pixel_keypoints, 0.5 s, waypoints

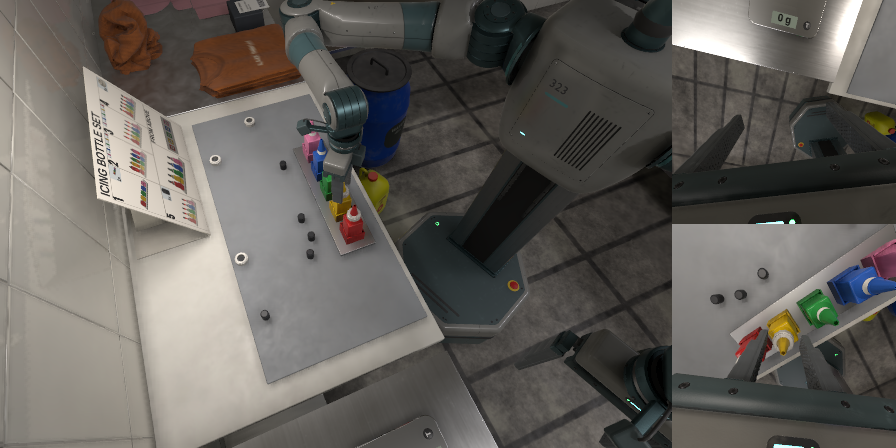R 14 -87 904, -1 49 87, 34 -82 47, 50. L 332 252 529, -2 49 87, -69 -64 35, 128. Base. Camera 876, 2 -49 -87

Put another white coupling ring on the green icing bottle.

R496371409493445418498408423 L785746500 B500500500
